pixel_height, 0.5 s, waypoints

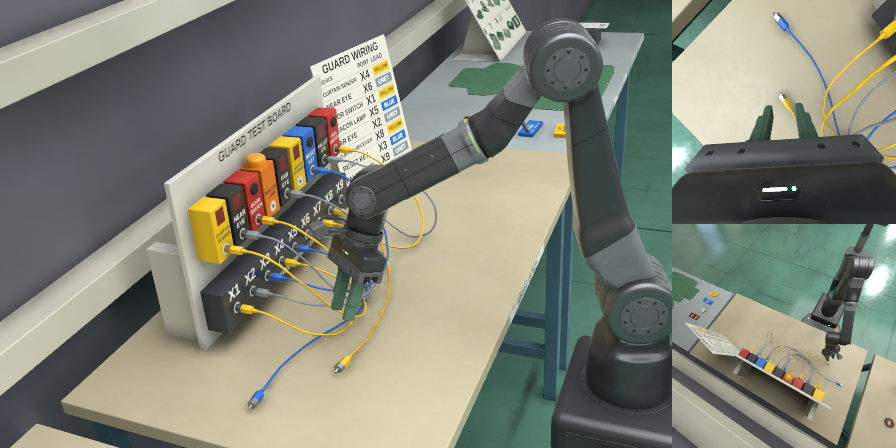R -66 789 1191, -32 93 -18, -49 0 87, 31. Base. Camera 914, -5 46 89, 100 10 0

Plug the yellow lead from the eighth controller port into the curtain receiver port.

R343341051500475501503 B500500500
